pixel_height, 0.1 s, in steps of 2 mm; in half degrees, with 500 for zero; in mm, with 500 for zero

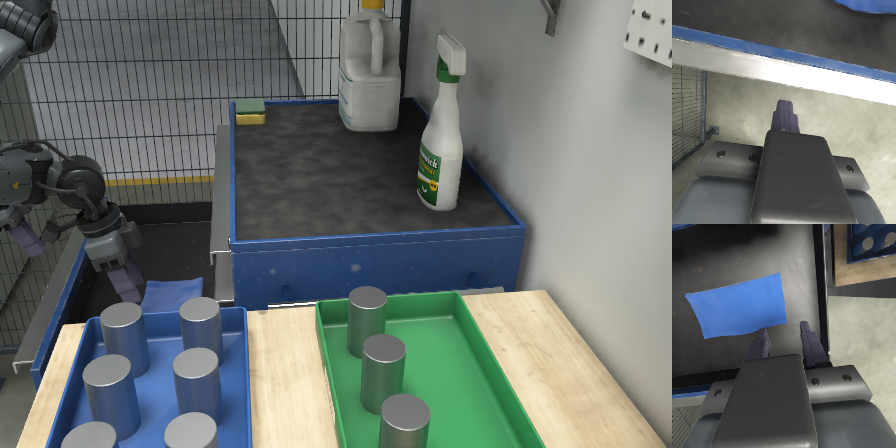R -335 609 871, 25 97 4, 15 0 -99, 45. L -595 655 1066, 37 93 5, 15 0 -99, 0. Camera 1430, 1 48 88, 100 -2 0

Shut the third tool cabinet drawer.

R133286410500500500500 L036261372501500492501
